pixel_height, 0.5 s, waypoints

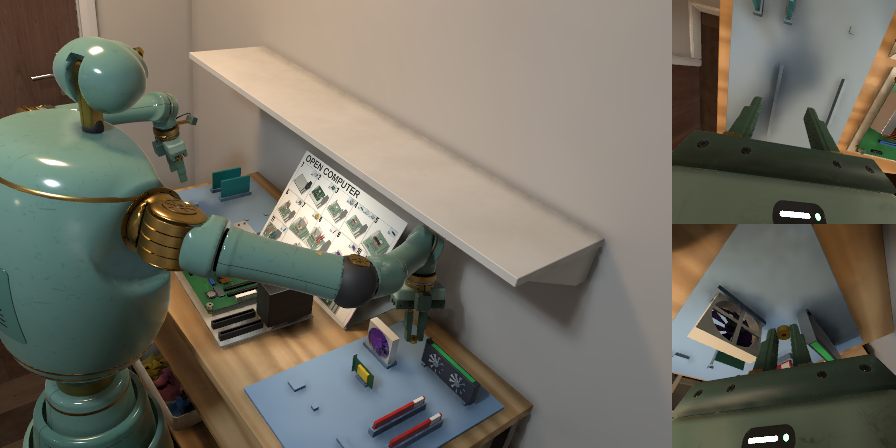R 276 887 983, 5 96 -28, 99 0 15, 18. L -365 817 1505, 17 98 12, 58 0 -81, 60. Base. Camera 964, 6 53 85, 99 -11 0

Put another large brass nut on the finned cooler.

R403309128499509500482 L177172147 B500500500
